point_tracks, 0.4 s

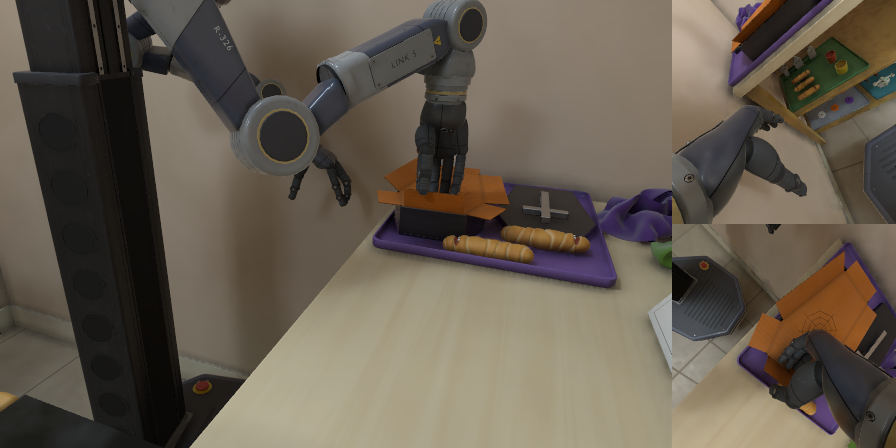R 132 -47 710, -17 96 -23, 18 26 95, 35, tips 15 18 124, 20 69 125, 4 67 125, -12 70 122, -27 71 110. L -40 -58 1043, -2 93 38, -96 -12 24, 96, tips 15 12 123, 21 -106 124, 4 -106 125, -13 -107 122, -28 -104 102. Base. Camera 1102, 2 -93 -38
0: (432.5, 119.6, 0.737)
1: (423.1, 186.0, 0.684)
2: (423.2, 197.7, 0.736)
3: (0.015, 0.018, 0.124)
4: (0.020, 0.069, 0.125)
5: (0.004, 0.067, 0.125)
6: (-0.012, 0.070, 0.122)
7: (-0.027, 0.071, 0.110)
10: (317.0, 142.8, 0.998)
11: (292.0, 193.9, 1.057)
12: (342.1, 199.3, 1.029)
13: (0.015, 0.012, 0.123)
14: (0.021, -0.106, 0.124)
15: (0.004, -0.106, 0.125)
16: (-0.013, -0.107, 0.122)
17: (-0.028, -0.104, 0.102)
base: (0.000, 0.000, 0.000)

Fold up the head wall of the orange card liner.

0: (432.7, 116.4, 0.735)
1: (423.7, 182.9, 0.681)
2: (424.0, 195.4, 0.738)
3: (0.015, 0.020, 0.124)
4: (0.021, 0.074, 0.125)
5: (0.004, 0.077, 0.125)
6: (-0.012, 0.073, 0.122)
7: (-0.027, 0.076, 0.110)
10: (316.9, 142.8, 0.998)
11: (291.9, 193.9, 1.057)
12: (342.1, 199.3, 1.030)
